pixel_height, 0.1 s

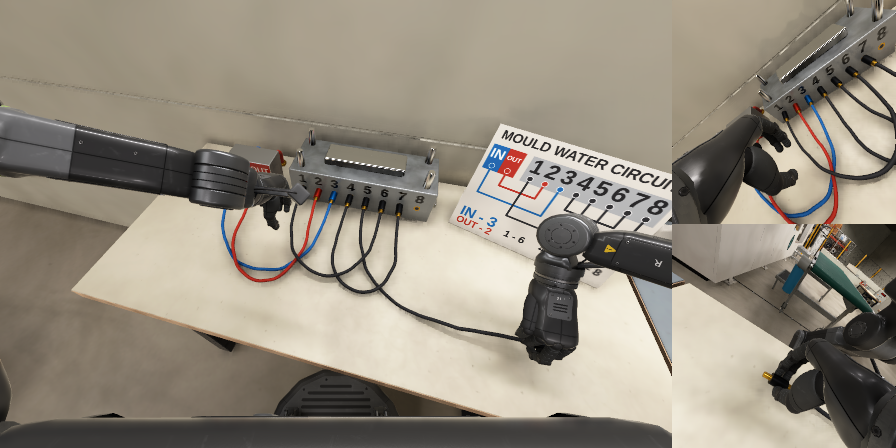R 381 539 129, 8 99 -9, -26 -7 -96, 13, tips 16 33 124, 23 60 126, 7 61 125, -9 41 57, -21 40 52. L -123 439 362, -1 100 1, -17 0 -98, 34, tips 15 -22 124, 24 -71 126, 6 -71 125, -10 -40 66, -21 -39 60. Base. Head 0 52. Camera 591, 0 79 61, 100 0 0

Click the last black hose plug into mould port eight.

R536341058500500500487t502522492i499488496m499490496r499501499l500501499 L278214152500500500501t500500500i500500500m500500500r500500500l500500500 B500500500
